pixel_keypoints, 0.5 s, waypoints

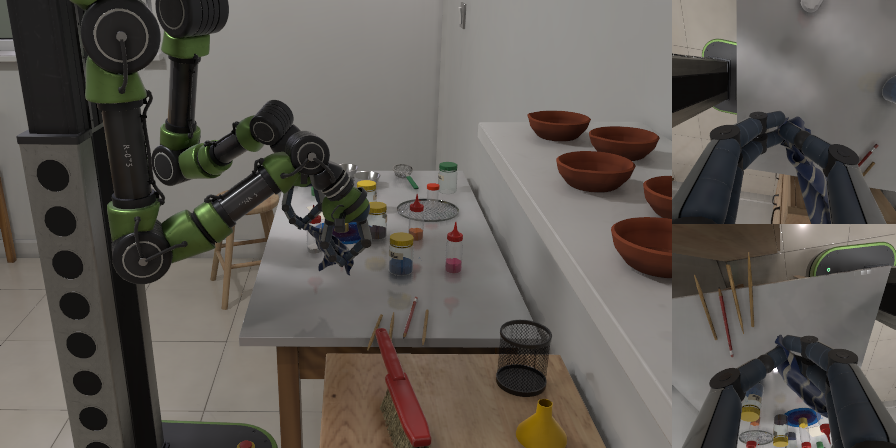R 19 65 1392, 1 87 50, -100 -3 6, 0, tips 0 -4 142, 12 7 144, -12 7 145. L -74 -6 1574, -4 93 37, 100 2 5, 0, tips 0 4 141, 12 -7 145, -12 -6 145. Base. Camera 728, -1 -93 -37

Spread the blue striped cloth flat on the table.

R500495506505574506495573506t500514492i500487494m500487494 L459443505465519505457519505t500487494i500513494m500513494 B500500500
